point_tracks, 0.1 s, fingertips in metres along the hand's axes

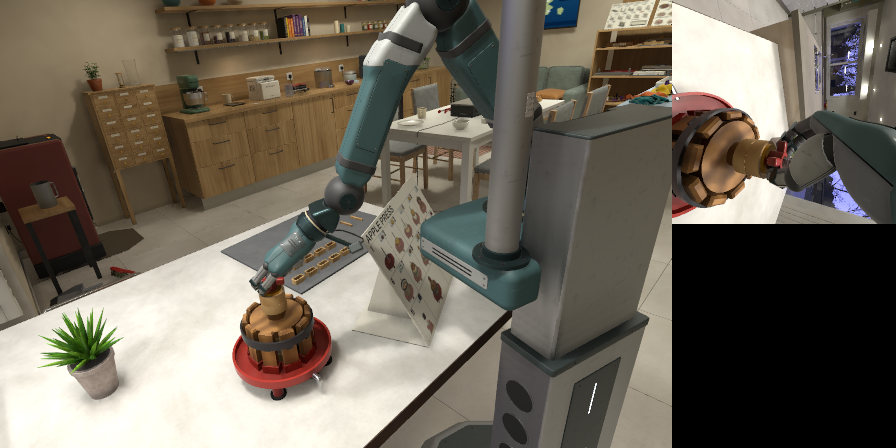R -132 117 817, -41 57 71, -65 37 -66, 30, tips 15 28 125, 24 76 126, 6 70 126. Base. Camera 656, -9 -90 -42
0: (289.8, 249.5, 0.732)
1: (279.7, 274.5, 0.834)
2: (261.5, 285.8, 0.801)
3 thumb: (0.015, 0.028, 0.125)
4 index: (0.024, 0.076, 0.126)
5 middle: (0.006, 0.070, 0.126)
base: (0.000, 0.000, 0.000)

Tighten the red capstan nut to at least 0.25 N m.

0: (289.7, 249.4, 0.732)
1: (276.3, 276.5, 0.828)
2: (265.1, 283.5, 0.807)
3 thumb: (0.019, 0.060, 0.111)
4 index: (0.022, 0.058, 0.121)
5 middle: (0.006, 0.051, 0.119)
